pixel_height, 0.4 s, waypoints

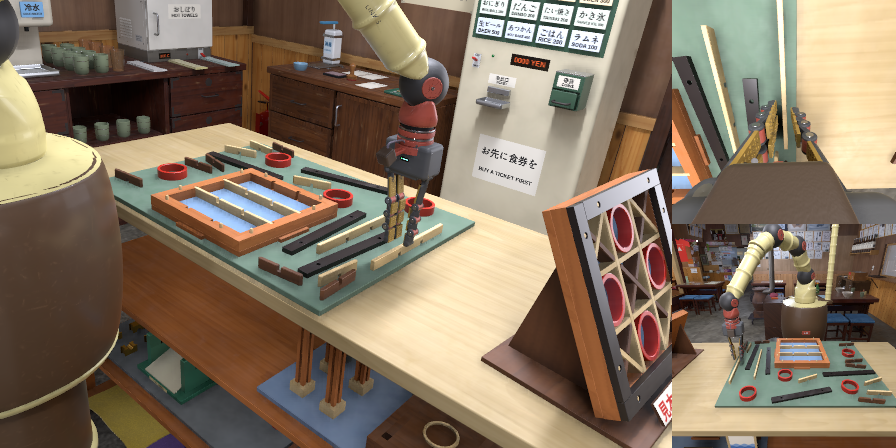R 160 446 947, 0 100 1, 76 0 -64, 22. Base. Camera 507, 4 42 91, 100 -8 0

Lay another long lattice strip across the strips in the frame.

R407232051500500500500
